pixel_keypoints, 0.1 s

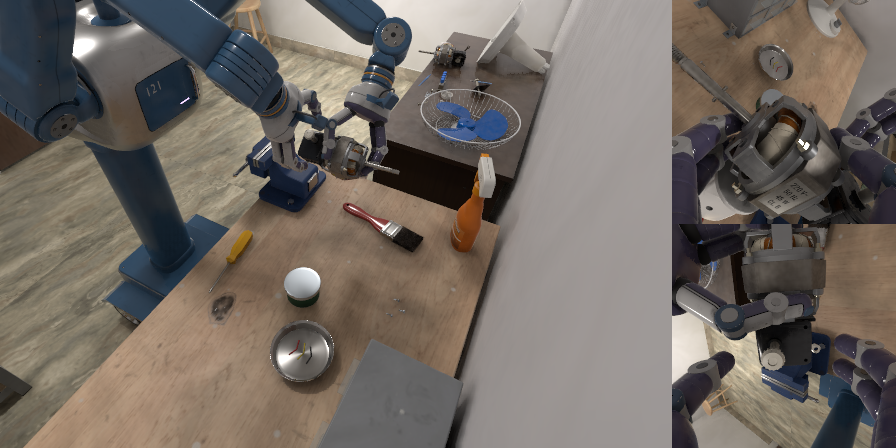R -55 -160 715, 27 16 95, -34 94 -6, 84, tips 0 -51 146, 12 50 147, -12 50 147. L 23 -121 738, -35 94 5, -85 -29 -45, 67, tips 0 45 145, 12 -36 146, -12 -42 147. Camera 726, 2 -67 -74

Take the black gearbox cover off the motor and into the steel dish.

R445332520480339516463409516t500504500i500495500m500496500 L533313498495392503526413494t500464491i500528493m500533492
